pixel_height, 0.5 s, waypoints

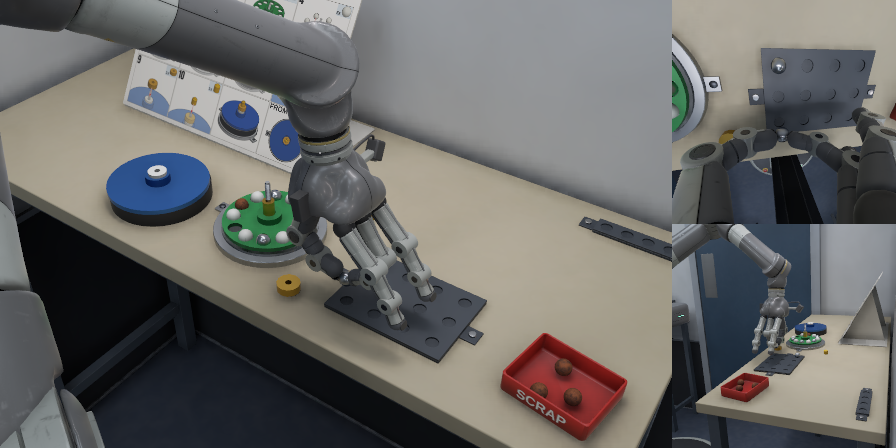R 13 655 730, 14 99 -10, 77 -17 -62, 12, tips 0 -21 158, 30 97 175, 0 15 160, -30 96 176. Camera 701, 0 61 79, 100 0 0

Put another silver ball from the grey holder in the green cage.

R330265051499492500488t500506497i500497501m500491496r500498501
